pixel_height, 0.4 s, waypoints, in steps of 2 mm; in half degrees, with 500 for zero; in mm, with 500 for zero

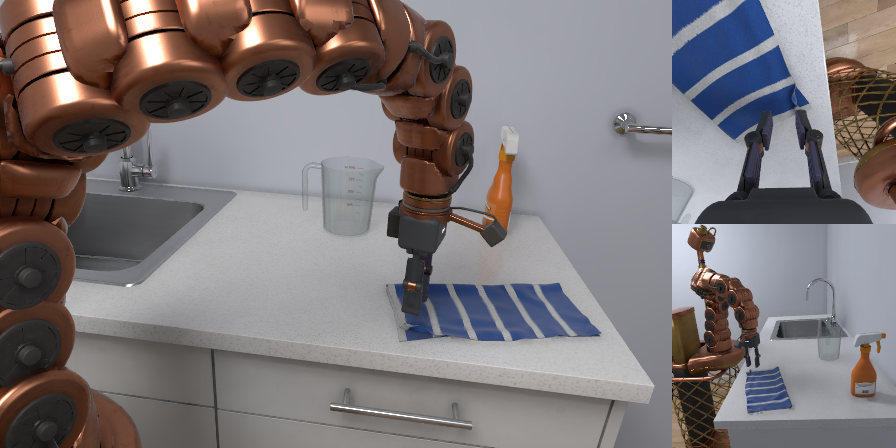R 129 353 614, 0 100 0, -40 0 -92, 30. Camera 1313, 2 37 93, 100 -4 0

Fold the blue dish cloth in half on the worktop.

R412300480500500500500
